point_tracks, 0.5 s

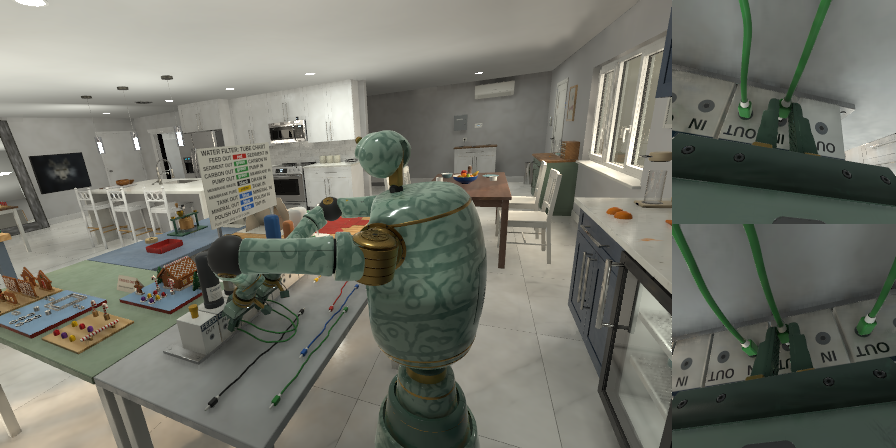R -284 302 1176, -37 81 45, -42 29 -86, 13. L -343 340 1054, -38 81 45, -42 28 -86, 13. Base. Camera 654, -8 -96 -27
0: (267.9, 280.4, 1.122)
1: (261.7, 301.5, 1.190)
2: (256.2, 306.0, 1.162)
10: (241.4, 299.6, 1.000)
11: (229.2, 327.4, 1.040)
12: (236.1, 321.9, 1.068)
base: (0.000, 0.000, 0.000)

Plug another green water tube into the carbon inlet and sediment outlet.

0: (265.4, 279.9, 1.128)
1: (258.1, 301.8, 1.191)
2: (254.7, 304.5, 1.173)
10: (237.7, 299.0, 1.005)
11: (227.1, 325.6, 1.050)
12: (231.4, 322.2, 1.067)
